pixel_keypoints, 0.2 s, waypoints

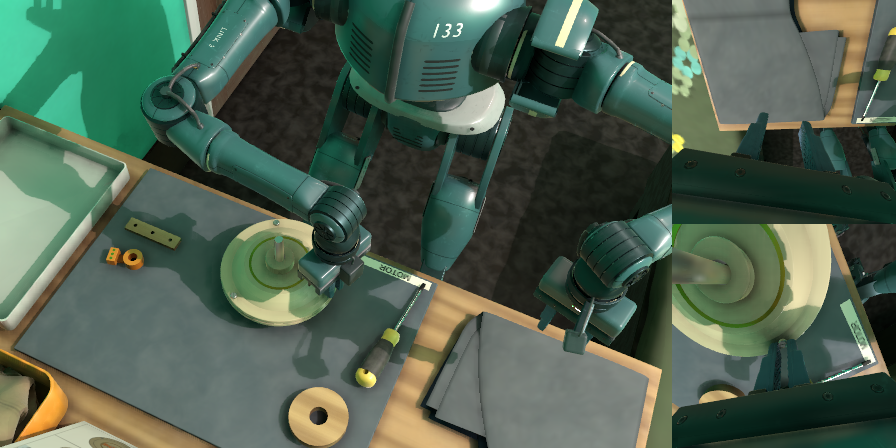R -5 98 1168, -4 54 84, 69 -59 41, 10. L 311 149 1011, -4 55 84, -77 -55 32, 40. Base. Camera 1104, 4 -55 -83

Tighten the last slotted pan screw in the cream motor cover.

R497534500486594503501590497 L751598500
